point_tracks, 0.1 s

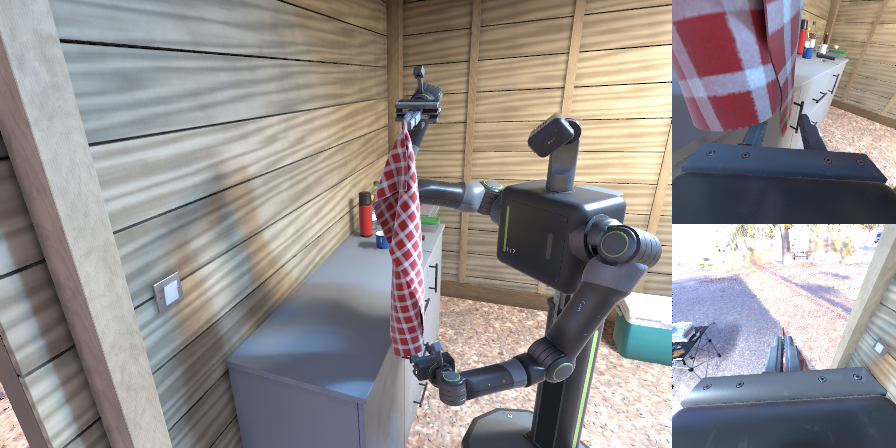R 177 -246 934, -41 57 -72, -90 -13 41, 3. L 261 392 1177, -18 -15 97, 98 -12 17, 45. Camera 830, -6 -94 -34
0: (418.8, 106.5, 1.020)
1: (411.2, 123.4, 0.930)
2: (402.2, 123.1, 0.939)
10: (436.2, 369.6, 1.060)
11: (428.8, 347.3, 1.182)
12: (409.2, 351.0, 1.171)

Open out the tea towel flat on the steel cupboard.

0: (418.8, 106.4, 1.020)
1: (411.9, 123.3, 0.929)
2: (401.6, 123.0, 0.939)
10: (434.7, 367.6, 1.070)
11: (427.3, 345.7, 1.192)
12: (407.9, 349.5, 1.181)
